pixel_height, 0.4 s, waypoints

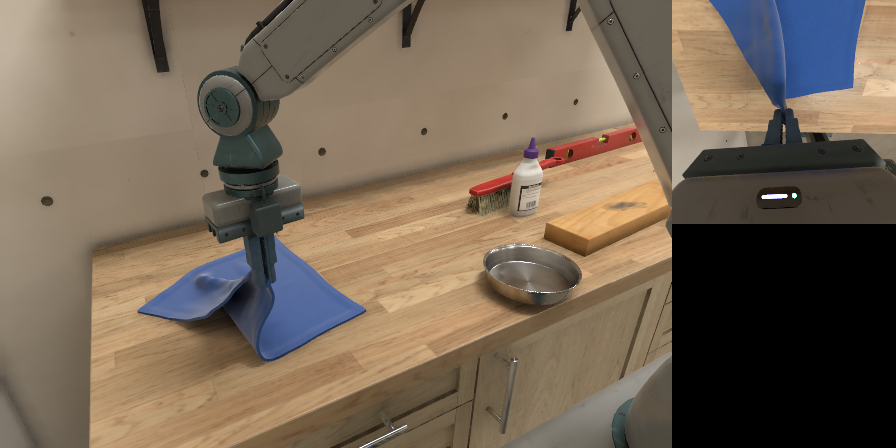R -110 311 491, 0 100 -1, 84 1 54, 4. Camera 442, -2 44 90, 100 5 0

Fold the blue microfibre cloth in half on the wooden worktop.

R319265113500501500499
